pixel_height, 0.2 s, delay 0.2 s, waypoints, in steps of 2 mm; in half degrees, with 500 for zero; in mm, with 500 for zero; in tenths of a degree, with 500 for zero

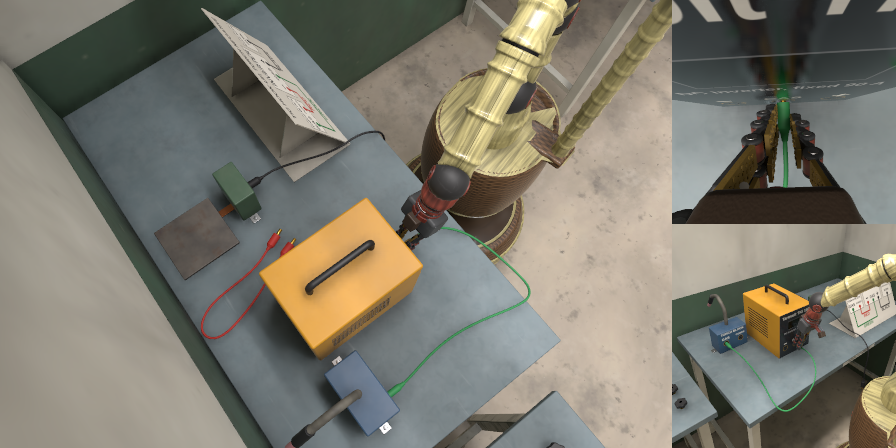R 114 1249 395, -29 94 -20, -58 -1 81, 14. Base. Camera 2136, -3 94 34, 100 4 0

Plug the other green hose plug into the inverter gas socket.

R395248444498501501486 B501501500
